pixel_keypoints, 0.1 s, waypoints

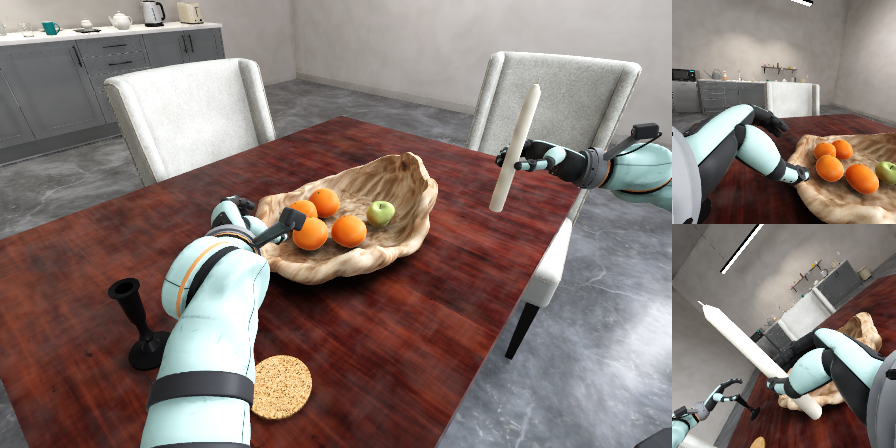R 274 -99 543, -90 24 -36, -43 -53 73, 15, tips 13 22 104, 18 50 105, 4 50 105. L -103 -3 497, 37 4 93, 76 57 -33, 58, tips 13 -4 104, 17 -74 106, 4 -75 105. Camera 496, 0 -83 -56

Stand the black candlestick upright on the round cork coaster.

R724386500678408511668401491t501510497i500495499m500496498 L289597337394560385347524367t500500500i500499500m500499500
